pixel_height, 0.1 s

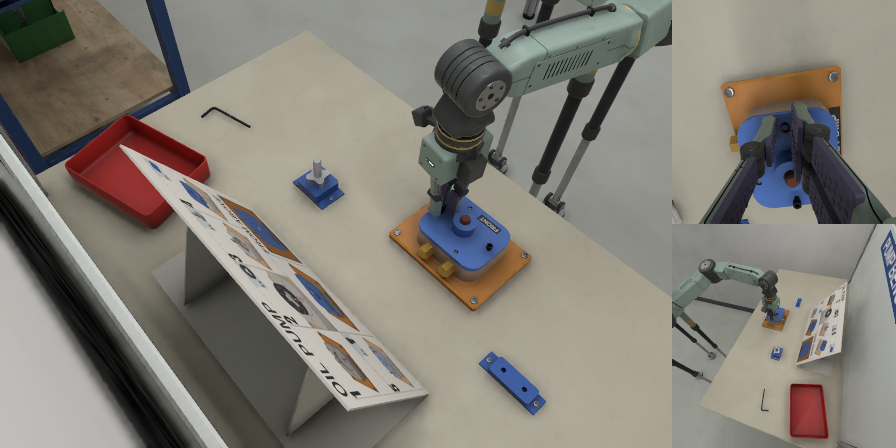R 159 692 521, 0 100 0, 85 0 53, 13. Base. Camera 766, -1 82 57, 100 1 0

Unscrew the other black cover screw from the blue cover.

R441201074500558500500
